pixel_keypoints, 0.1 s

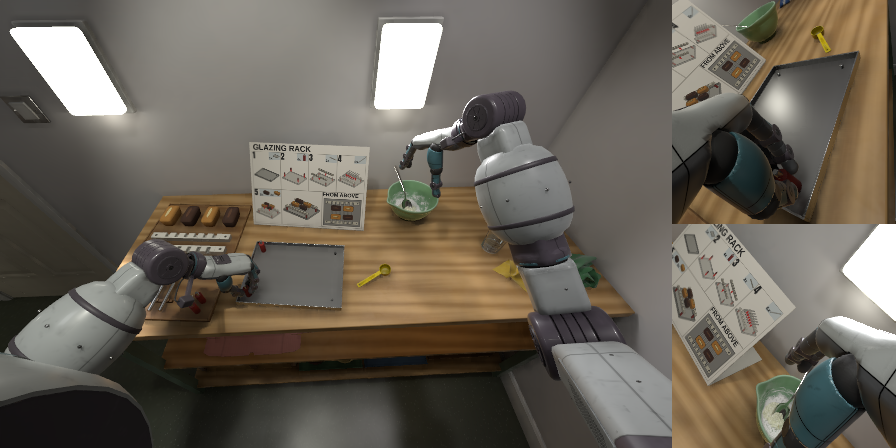R 240 -135 735, 0 68 73, -43 -66 62, 119, tips 21 -14 152, 30 130 154, 6 130 155. L -263 186 744, 3 69 72, -75 49 -44, 7, tips 21 -44 153, 34 -70 155, 9 -71 154. Base. Camera 727, 0 -68 -73

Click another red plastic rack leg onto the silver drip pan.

R594371500t500500500i500500500m500500500 L396561501406599504412593499t502484495i498509497m499509496 B500500500
